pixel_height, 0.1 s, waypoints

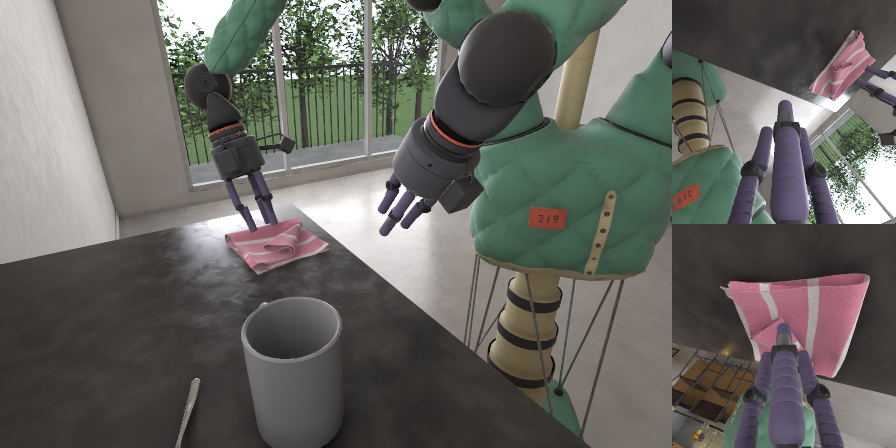R -141 278 640, 31 93 -19, -79 37 49, 33. L 72 213 485, -31 82 48, -95 -28 -13, 30. Camera 333, -1 41 91, 100 3 0

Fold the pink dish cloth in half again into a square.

R267223048515498525497 L392217119499500500500
